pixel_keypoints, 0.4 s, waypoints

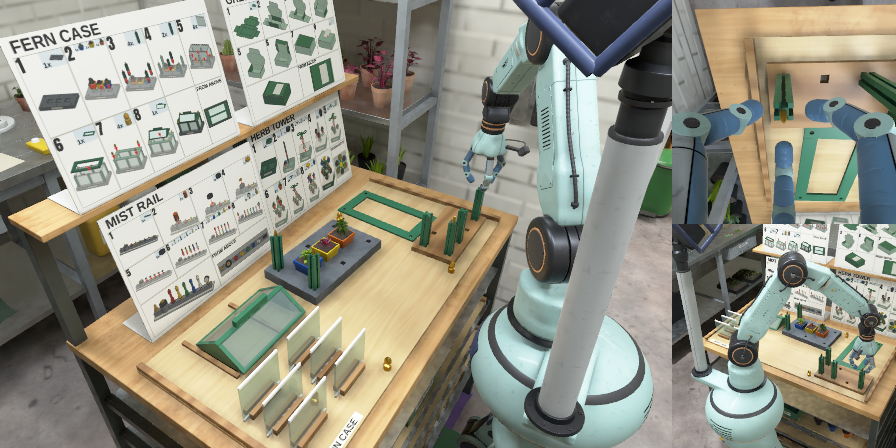R 403 -119 1332, 0 82 57, -90 24 -35, 42, tips 0 -29 147, 25 15 147, -25 14 147. Base. Camera 810, 0 -82 -57

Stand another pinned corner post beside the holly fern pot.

R651384507653438508633446506t500500500i500500500m500500500 B500500500
